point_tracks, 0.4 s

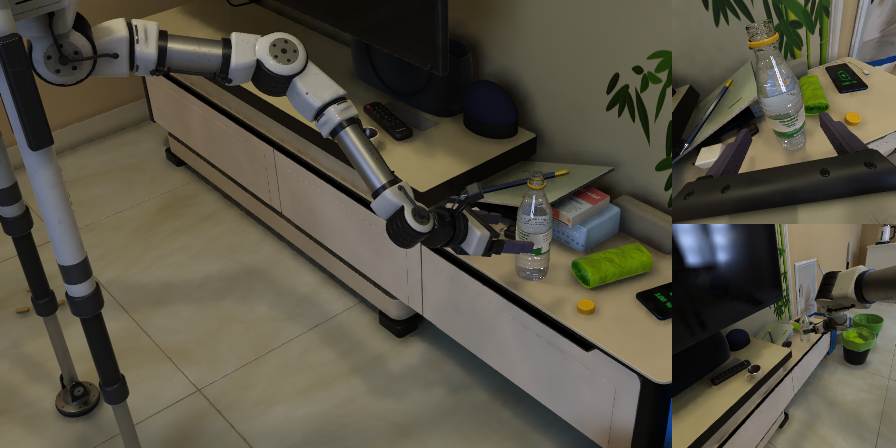R 317 15 1669, 86 6 51, 42 49 -76, 94. Camera 1087, -7 -82 -56
0: (456.8, 227.5, 1.608)
1: (491.5, 216.4, 1.713)
2: (527.0, 247.4, 1.626)

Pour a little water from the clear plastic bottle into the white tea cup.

0: (482.3, 235.1, 1.644)
1: (514.8, 223.9, 1.749)
2: (550.6, 254.6, 1.662)
